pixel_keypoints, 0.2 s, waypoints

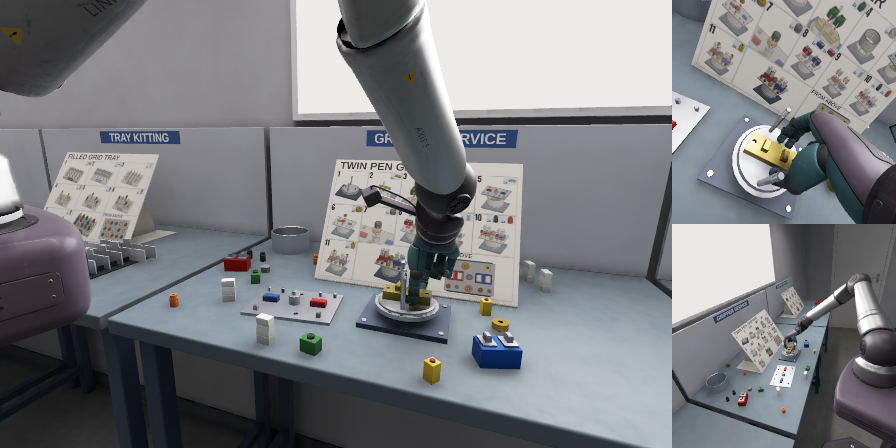R 139 119 622, -14 95 28, 36 -22 91, 37, tips 15 20 124, 24 73 126, 6 72 125, -10 41 59, -21 40 53. Base. Camera 311, 1 -97 -23

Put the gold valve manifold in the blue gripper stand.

R593490495t500500500i500500500m500500500r500500500l500500500 B500500500
